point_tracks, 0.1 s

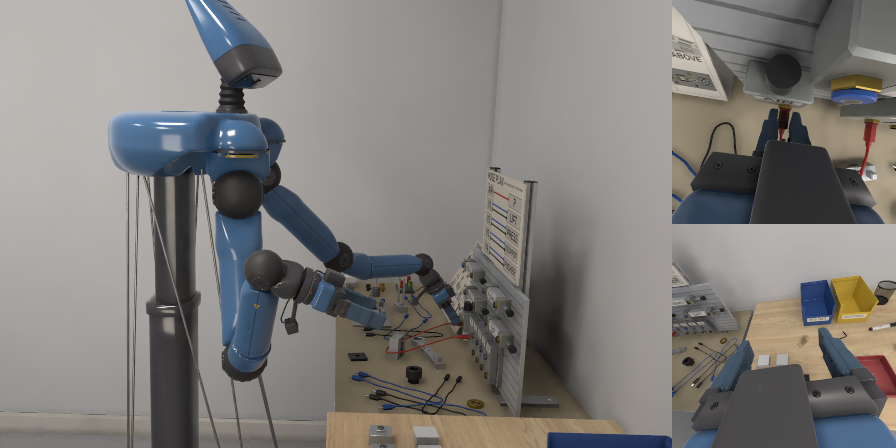R 70 169 1285, 91 38 18, 13 17 -98, 94. L 402 323 2271, 52 84 14, -1 17 -99, 19. Base. Camera 785, 3 -98 -17
0: (314.4, 289.1, 1.263)
1: (366.7, 303.1, 1.341)
2: (377.5, 320.9, 1.230)
10: (436.5, 289.4, 2.254)
11: (455.1, 320.7, 2.252)
12: (453.2, 317.2, 2.290)
base: (0.000, 0.000, 0.000)

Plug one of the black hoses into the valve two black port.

0: (314.3, 289.1, 1.263)
1: (366.6, 303.1, 1.341)
2: (377.4, 320.9, 1.230)
10: (435.7, 286.6, 2.252)
11: (454.4, 317.9, 2.251)
12: (452.5, 314.4, 2.289)
